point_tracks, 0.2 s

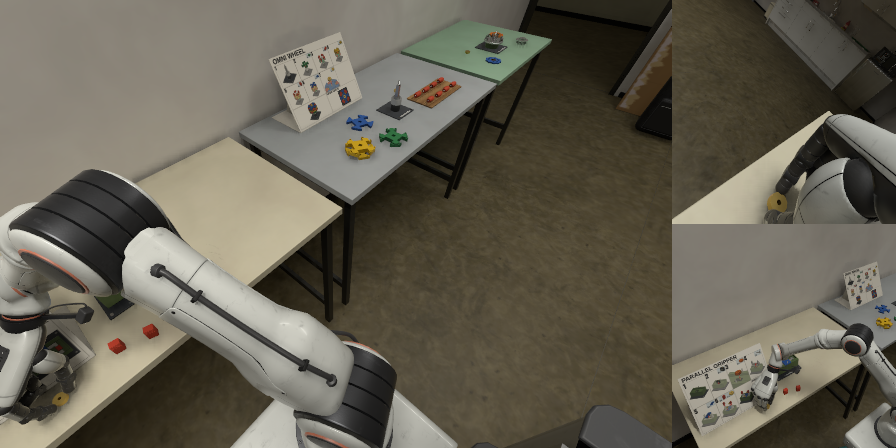R -578 361 661, -2 69 72, -33 68 -66, 9, tips 21 43 176, 22 86 178, 9 62 97, -14 57 86, -30 57 77. Base. Camera 756, 0 -67 -74
0: (14.6, 377.6, 0.574)
1: (62.0, 390.2, 0.671)
2: (49.2, 404.9, 0.651)
3: (0.021, 0.043, 0.176)
4: (0.022, 0.086, 0.178)
5: (0.009, 0.062, 0.097)
6: (-0.014, 0.057, 0.086)
7: (-0.030, 0.057, 0.077)
base: (0.000, 0.000, 0.000)

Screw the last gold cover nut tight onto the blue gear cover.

0: (13.7, 376.9, 0.573)
1: (59.3, 391.9, 0.666)
2: (50.5, 401.9, 0.653)
3: (0.022, 0.049, 0.175)
4: (0.023, 0.081, 0.177)
5: (0.009, 0.062, 0.094)
6: (-0.015, 0.058, 0.083)
7: (-0.030, 0.058, 0.075)
